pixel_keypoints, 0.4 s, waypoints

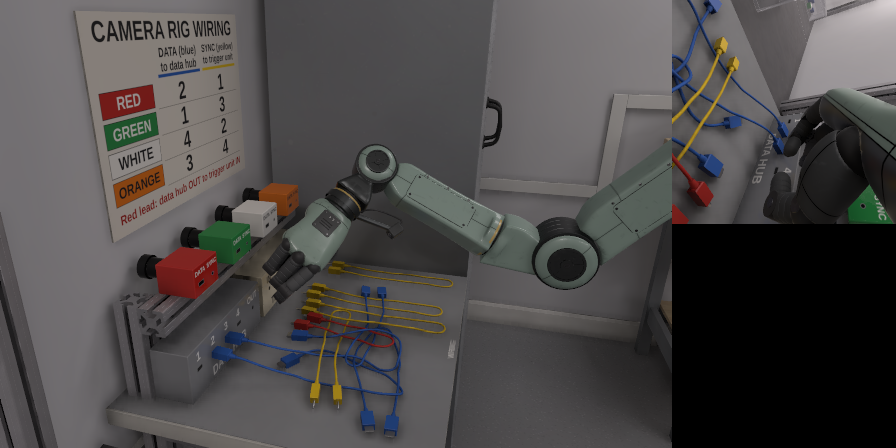R -88 115 879, -58 72 38, -29 26 -92, 11, tips 23 35 129, 24 78 130, 8 52 88, -13 49 78. Camera 512, 0 -93 -36

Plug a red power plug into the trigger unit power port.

R504508593472576591465586589t500500500i499500501m500500501r500500501
